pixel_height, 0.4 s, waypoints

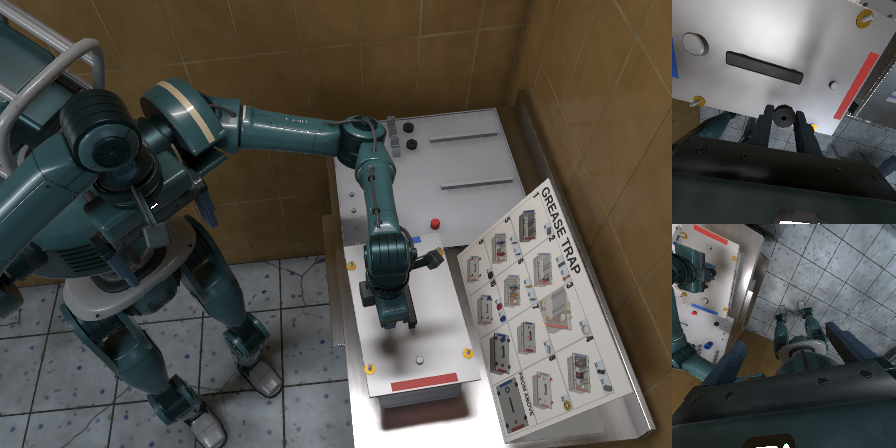R -251 582 372, 0 100 0, -72 0 -69, 110. L 25 931 433, 0 100 1, 18 1 -98, 29. Base. Camera 1144, -6 83 56, 100 7 0

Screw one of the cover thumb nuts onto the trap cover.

R169245562 L377352199500477500471 B500500500
